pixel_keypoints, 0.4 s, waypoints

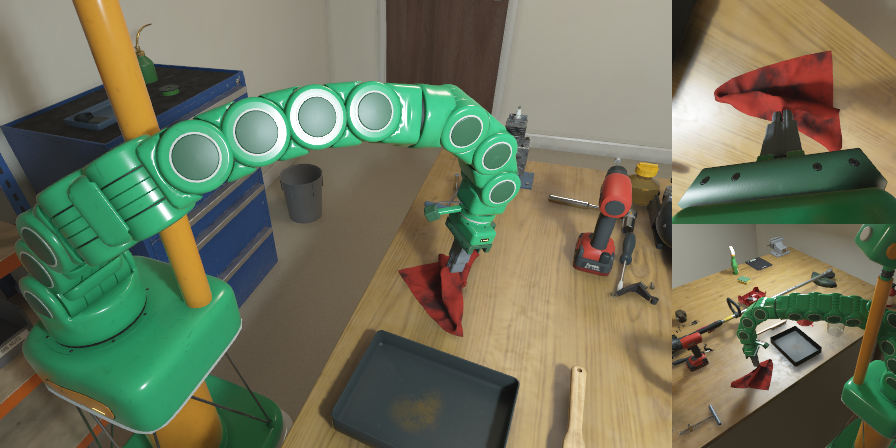R 250 85 917, -12 78 61, -27 -61 74, 2. Camera 1460, -6 -81 -58

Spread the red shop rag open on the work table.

R655476449645556451637542457
